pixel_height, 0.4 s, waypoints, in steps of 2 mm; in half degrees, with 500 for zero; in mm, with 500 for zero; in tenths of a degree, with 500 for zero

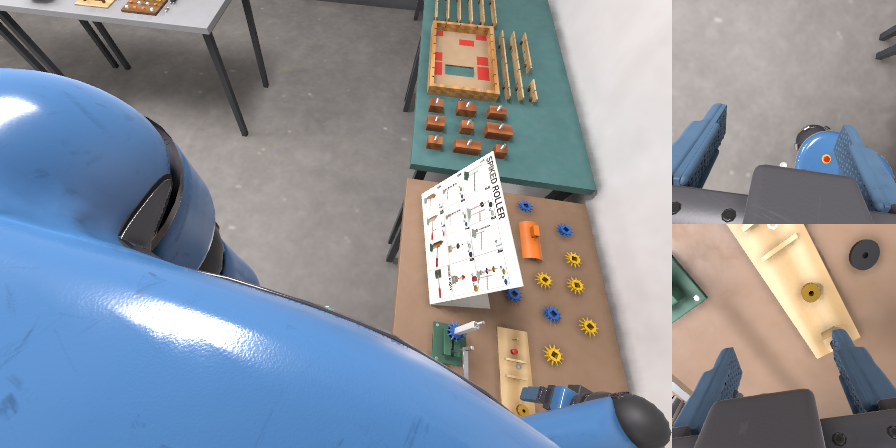R 475 780 -67, 0 100 0, 84 0 -54, 80. L -365 690 333, 8 91 41, 98 0 -19, 94. Base. Camera 1747, 0 89 45, 100 0 0

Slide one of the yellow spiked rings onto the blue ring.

R558376454505508496495 L195229528 B500500500
